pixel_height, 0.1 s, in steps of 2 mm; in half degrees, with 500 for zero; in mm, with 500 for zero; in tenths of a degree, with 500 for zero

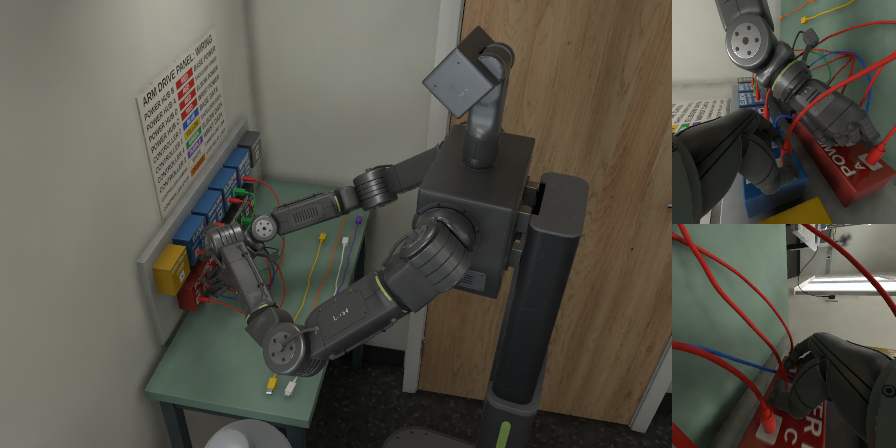R -310 1050 1129, -70 70 11, -15 1 -99, 3, tips 16 27 91, 16 48 92, 6 38 53, -8 36 47, -18 35 43. L -313 929 1122, -69 70 19, -28 -2 -96, 3, tips 16 -28 90, 15 -49 92, 5 -37 53, -8 -36 47, -18 -35 43. Base. Camera 1975, 0 60 80, 100 0 0

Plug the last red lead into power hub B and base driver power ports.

R211288463500500500497t500509496i501492496m500500501r499500501l500500500 L202252523500500500498t499492496i502507496m500500501r500500500l500500500 B500500500
